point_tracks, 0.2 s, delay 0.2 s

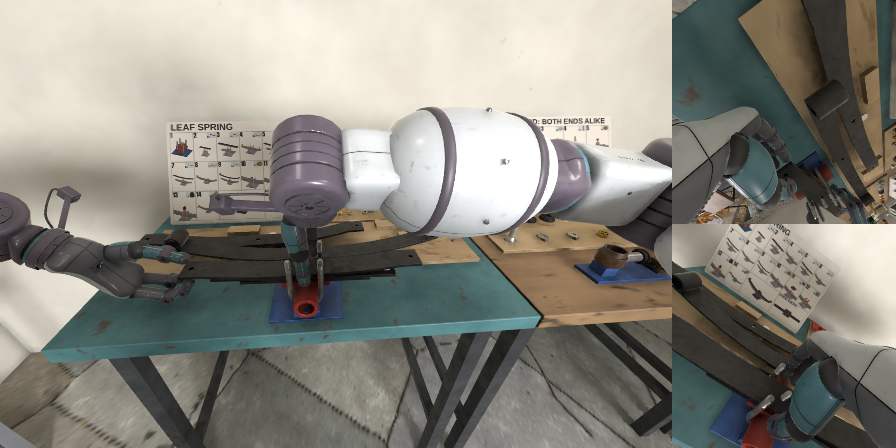R -60 70 488, 0 85 53, -8 -53 84, 59, tips 22 18 153, 30 97 155, 6 97 154. L -279 81 472, 100 -3 8, 2 -82 -58, 26, tips 21 -35 153, 30 -81 154, 6 -81 154. Base. Head -4 31. Camera 402, 0 -86 -52
0: (298.6, 203.8, 0.424)
1: (303.0, 274.9, 0.455)
2: (303.7, 247.6, 0.521)
3: (0.022, 0.018, 0.153)
4: (0.030, 0.097, 0.155)
5: (0.006, 0.097, 0.154)
10: (111.2, 270.3, 0.462)
11: (177.5, 258.0, 0.458)
12: (185.5, 276.1, 0.485)
13: (0.021, -0.035, 0.153)
14: (0.030, -0.081, 0.154)
15: (0.006, -0.081, 0.154)
base: (0.000, 0.000, 0.000)
head: (-0.070, 0.542)

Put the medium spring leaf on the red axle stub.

0: (297.9, 197.5, 0.417)
1: (302.4, 270.1, 0.447)
2: (303.2, 243.1, 0.514)
10: (86.7, 264.7, 0.459)
11: (152.3, 255.6, 0.453)
12: (162.0, 273.0, 0.481)
13: (0.022, -0.035, 0.153)
15: (0.006, -0.082, 0.154)
